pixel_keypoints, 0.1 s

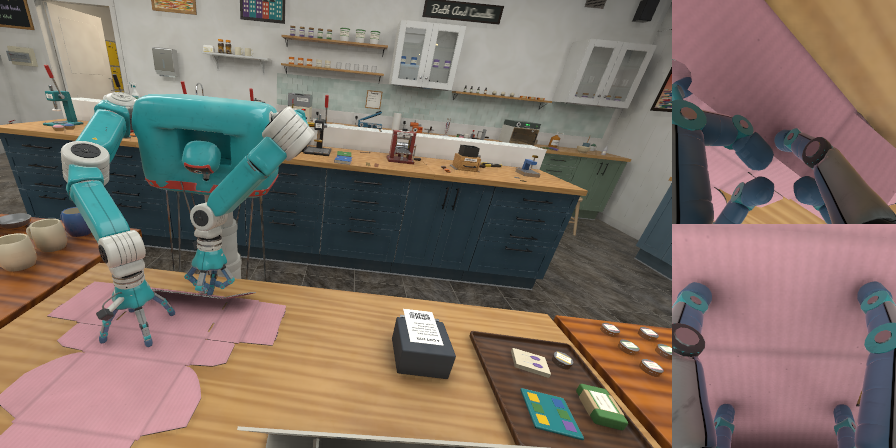R -483 247 740, -9 91 41, -69 -35 63, 126, tips 0 -72 123, 73 0 123, 0 73 123, -72 0 123. L -343 184 818, -10 96 25, 3 -24 97, 6, tips 0 0 123, 19 0 91, 0 -19 91, -19 0 91. Base. Camera 1387, 9 -91 -41

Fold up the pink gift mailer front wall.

R296590504313676504297626503t500501501i498500501m500498501r500500499 L374539500377597504371606495t500500500i500500500m500500500r500500500 B500500500
